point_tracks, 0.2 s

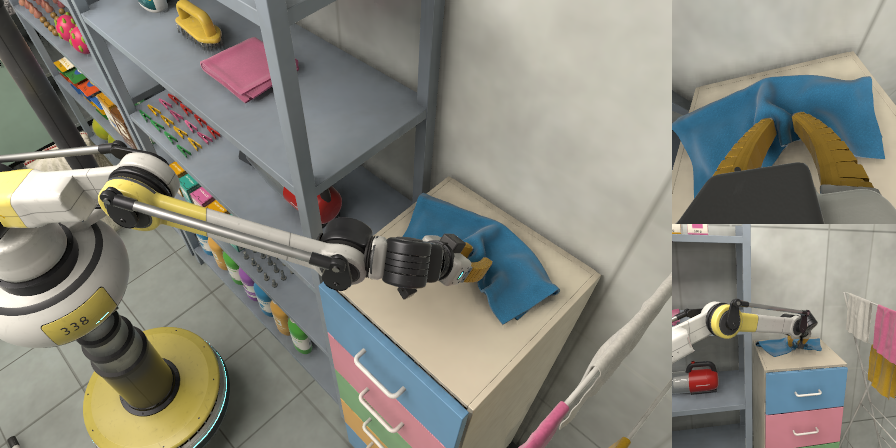R 273 67 1058, 62 2 78, 64 56 -52, 27. Camera 1927, -8 -63 -78
0: (446.4, 258.9, 0.964)
1: (465.7, 250.1, 1.070)
2: (484.1, 264.4, 1.045)

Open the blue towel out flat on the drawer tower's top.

0: (445.6, 258.9, 0.961)
1: (465.2, 250.2, 1.067)
2: (483.4, 264.4, 1.043)
